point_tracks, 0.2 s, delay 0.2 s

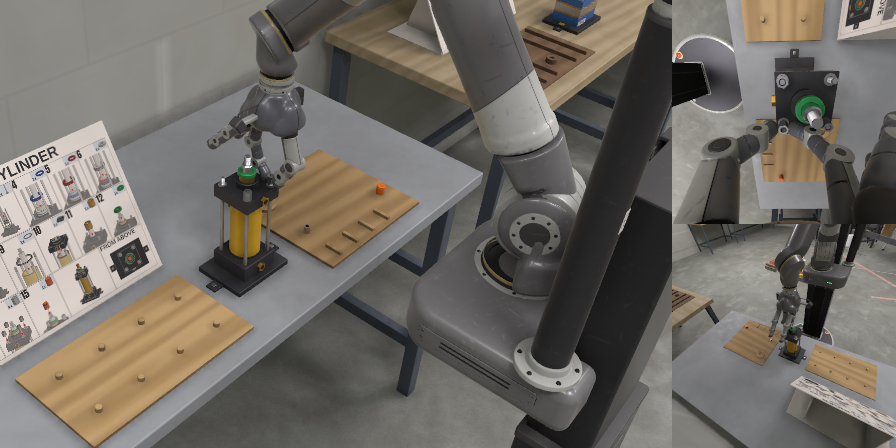R -117 -94 1532, -9 78 61, -73 -47 49, 12, tips 0 -20 176, 30 125 157, 0 15 179, -30 124 158. Base. Camera 1101, 10 -78 -62
0: (273.6, 114.0, 1.458)
1: (276.6, 175.0, 1.524)
2: (264.4, 167.3, 1.540)
3: (0.000, -0.020, 0.176)
4: (0.030, 0.125, 0.157)
5: (0.000, 0.015, 0.179)
6: (-0.030, 0.124, 0.158)
base: (0.000, 0.000, 0.000)

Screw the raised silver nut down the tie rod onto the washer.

0: (273.9, 114.0, 1.459)
1: (270.9, 174.3, 1.525)
2: (270.2, 168.0, 1.540)
3: (0.000, -0.007, 0.171)
4: (0.030, 0.118, 0.163)
5: (0.000, -0.006, 0.169)
6: (-0.030, 0.117, 0.163)
